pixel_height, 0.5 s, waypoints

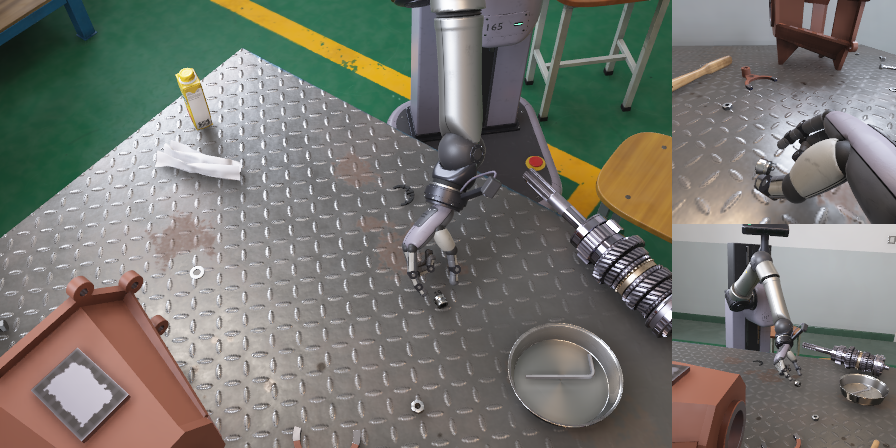R 85 894 537, 25 68 -69, -94 0 -34, 23, tips 13 15 105, 13 64 105, 6 37 62, -8 34 55. Camera 930, -6 80 59, 100 8 0

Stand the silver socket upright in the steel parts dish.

R436293015500496500501t500500500i500500500m500500500r500500500
